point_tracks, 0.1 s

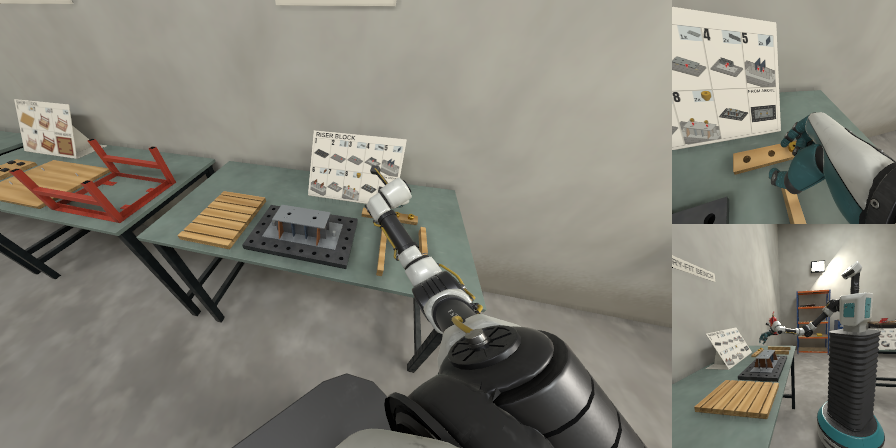R 191 -82 879, -28 37 88, 74 -50 45, 23, tips 16 19 124, 16 71 125, 6 43 73, -10 40 65, -21 39 59. Base. Head -32 42. Camera 636, 1 -73 -68
0: (400.3, 186.2, 0.772)
1: (380.2, 204.6, 0.869)
2: (387.3, 199.6, 0.888)
3: (0.016, 0.019, 0.124)
4: (0.016, 0.071, 0.125)
5: (0.006, 0.043, 0.073)
6: (-0.010, 0.040, 0.065)
7: (-0.021, 0.039, 0.059)
base: (0.000, 0.000, 0.000)
head: (-0.558, 0.732)

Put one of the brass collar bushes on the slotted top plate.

0: (419.1, 190.0, 0.785)
1: (395.5, 204.7, 0.885)
2: (404.4, 200.1, 0.904)
3: (0.015, 0.016, 0.124)
4: (0.015, 0.077, 0.125)
5: (0.006, 0.043, 0.074)
6: (-0.010, 0.040, 0.066)
7: (-0.021, 0.039, 0.060)
